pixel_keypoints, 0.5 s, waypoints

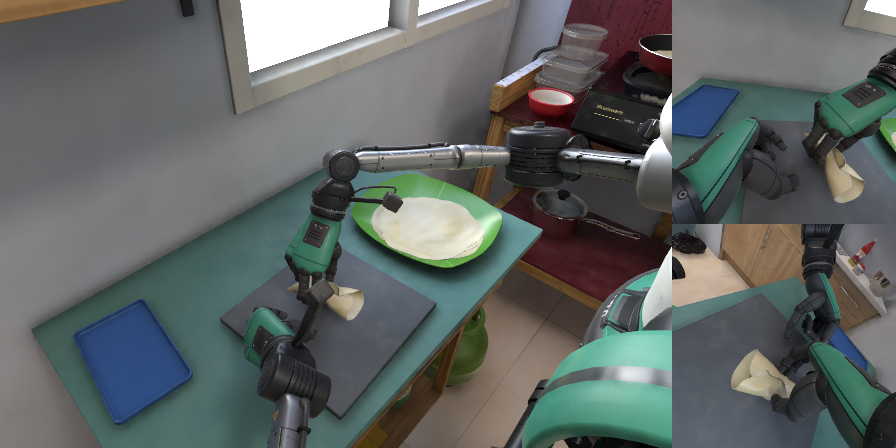R -23 114 760, 3 72 69, -48 62 -62, 30, tips 15 25 124, 24 70 125, 6 70 125, -10 41 59, -21 40 54. L -65 158 693, 34 14 93, 88 31 -37, 24, tips 15 -19 125, 15 -74 125, 6 -43 74, -10 -40 66, -22 -39 60. Base. Camera 611, 0 -76 -65

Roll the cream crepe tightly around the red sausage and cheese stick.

R489511523492583500482601507t500504499i500498500m500497499r500500500l500500501 L421654500469652501448638499t500501499i499500500m500500500r500500499l501500500 B500500500
